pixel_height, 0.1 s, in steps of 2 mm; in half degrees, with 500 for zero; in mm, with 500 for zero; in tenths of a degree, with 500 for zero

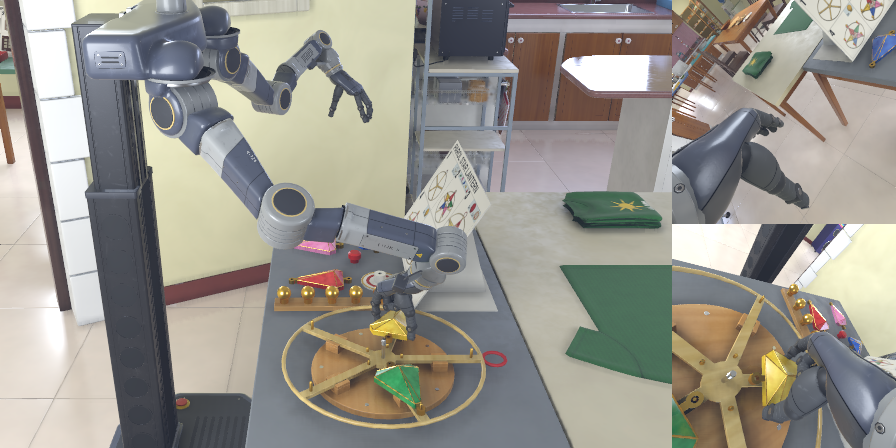R 122 806 1238, 2 100 2, -70 0 71, 52, tips 15 0 125, 15 90 126, 6 45 63, -10 43 56, -22 41 51. L 43 651 2171, -1 100 0, -91 0 42, 96, tips 15 12 123, 21 -106 124, 4 -106 125, -13 -107 122, -28 -104 102. Base. Camera 1650, 0 43 91, 100 -1 0

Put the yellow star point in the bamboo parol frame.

R392325421500500500485t501530499i502472498m500500500r500500500l501499501 L347115500 B500500500
